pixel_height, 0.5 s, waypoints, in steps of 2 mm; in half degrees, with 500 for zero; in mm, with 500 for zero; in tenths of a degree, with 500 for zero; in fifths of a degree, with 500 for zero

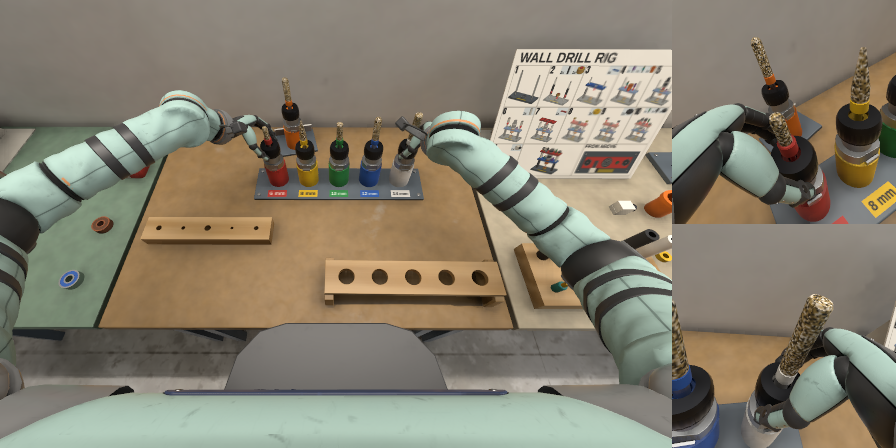R 171 470 468, -38 89 26, 56 0 83, 46, tips 11 9 104, 20 68 105, 5 68 106. L -160 469 468, 46 89 -5, -9 -1 -100, 46, tips 13 -9 105, 20 -67 106, 6 -68 105. Base. Head 0 56. Camera 1396, 0 87 49, 100 0 0

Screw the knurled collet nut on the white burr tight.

R408146463499388500495t502503500i500498500m500498500 L268146464501383499498t500498500i500498500m500502500 B500500500
